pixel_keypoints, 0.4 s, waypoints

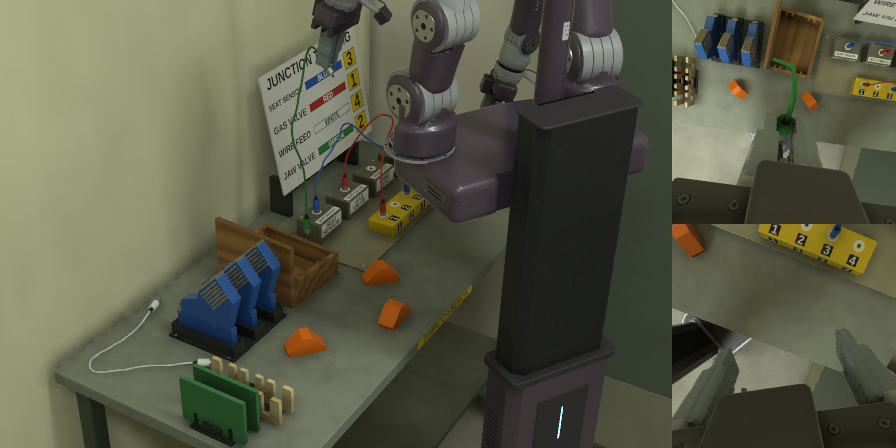R 345 -228 2458, -29 81 51, 1 -52 85, 94. L -17 -320 2068, -21 76 62, 55 -43 71, 15. Base. Camera 1381, 0 -85 -52

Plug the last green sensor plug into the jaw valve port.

R666282500 L502171500492250498486256503 B500501500
